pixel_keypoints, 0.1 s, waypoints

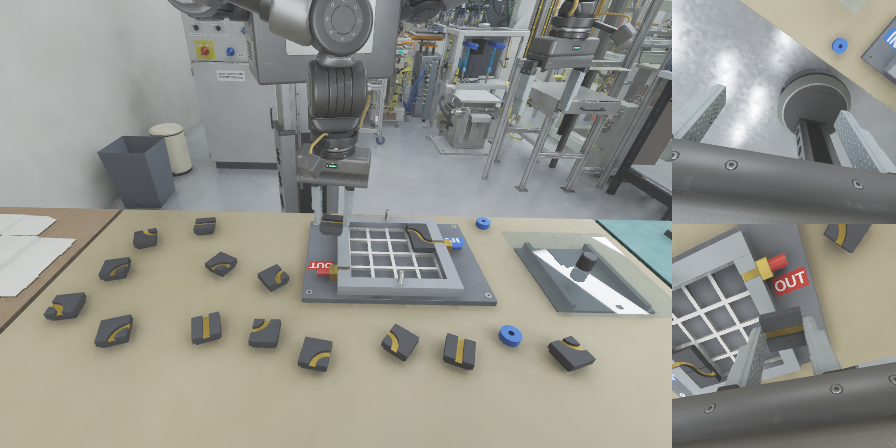R -6 -12 563, -3 82 58, -99 -10 10, 38. L 414 -237 658, -2 82 57, -94 17 -28, 110. Base. Camera 1265, 2 -82 -57

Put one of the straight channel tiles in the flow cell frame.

R519383529528482525502477524 L729220500 B500500500
